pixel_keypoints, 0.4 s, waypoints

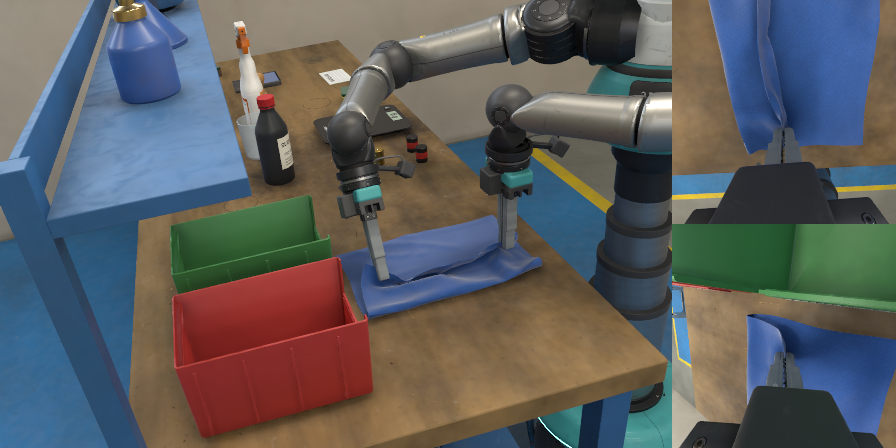R 73 77 1024, 23 97 5, -18 -1 98, 2. L 280 25 1050, 11 85 51, -27 -47 84, 2. Camera 622, -12 -85 -51

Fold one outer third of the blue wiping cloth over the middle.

R527462500546571502543569498 L670419499664511501672522497
